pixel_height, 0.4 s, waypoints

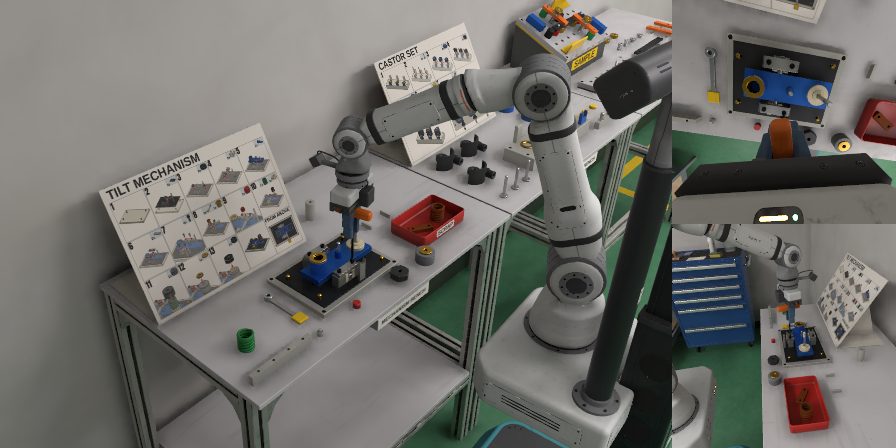R 32 943 1343, -1 100 0, 47 0 88, 17. Camera 1081, 0 57 82, 100 0 0

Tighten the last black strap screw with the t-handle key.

R351228137500558500483
